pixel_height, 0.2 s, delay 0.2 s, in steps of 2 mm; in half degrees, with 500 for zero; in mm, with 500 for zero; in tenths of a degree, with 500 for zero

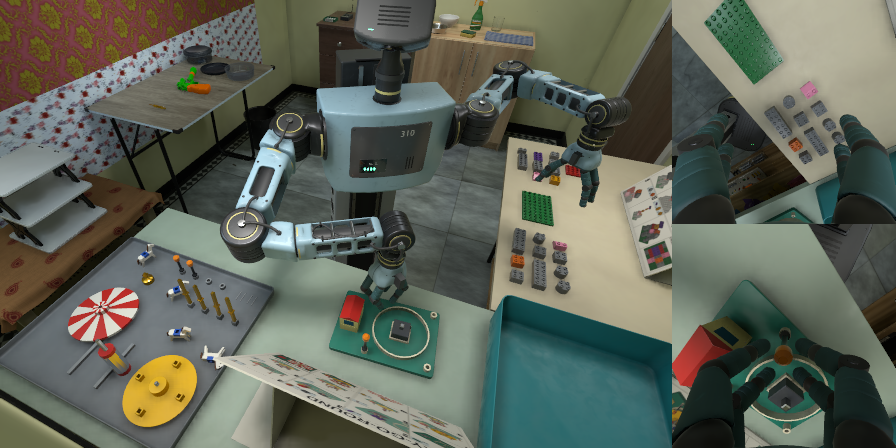R 121 731 512, -3 100 -2, 88 4 47, 25, tips 18 -22 130, 19 19 130, -19 18 132, -19 -18 132. L 641 598 784, -1 100 0, 54 0 -84, 112, tips 19 66 131, 19 -66 131, -19 -66 131, -19 66 131. Base. Camera 1575, 0 69 73, 100 -1 0

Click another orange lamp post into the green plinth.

R382292428500500500502t500500500i500502500m500505499r500495499 L564186488500500500500t500500500r500500500 B500500500
